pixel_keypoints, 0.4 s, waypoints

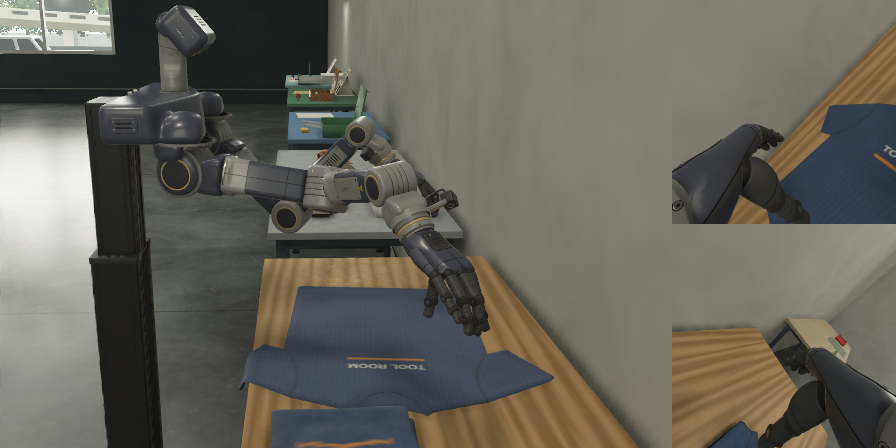R 182 144 1066, 9 99 14, 55 7 -83, 96, tips 15 -12 123, 21 106 124, 4 106 125, -13 107 122, -28 104 102. L 186 -28 1725, 8 96 26, -98 2 21, 96, tips 15 12 123, 21 -106 124, 4 -106 125, -13 -107 122, -28 -104 102. Base. Camera 1572, 1 -96 -28

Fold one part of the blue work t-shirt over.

R611539504591642504642663504 L571421503 B500500500
